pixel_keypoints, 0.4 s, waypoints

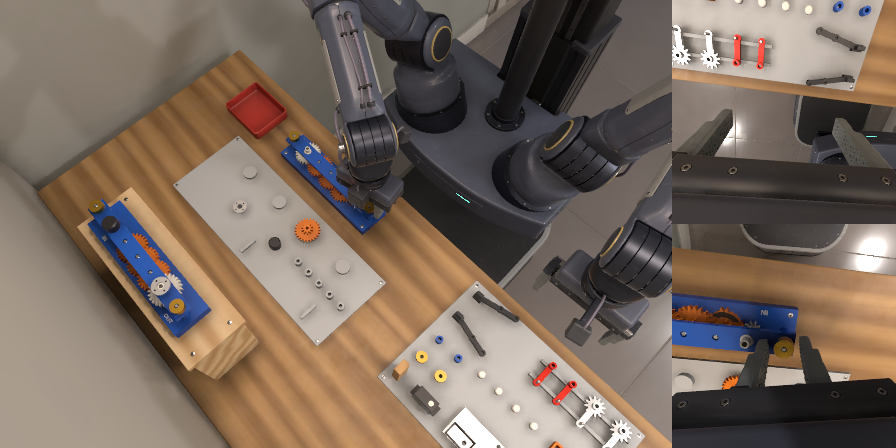R 63 -35 1022, 5 40 91, 81 52 -28, 33. L 360 130 823, 5 40 91, -70 -64 32, 110. Base. Camera 990, -4 -40 -91

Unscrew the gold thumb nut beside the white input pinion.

R532425499527455502538488496 L766591500699584500771671500
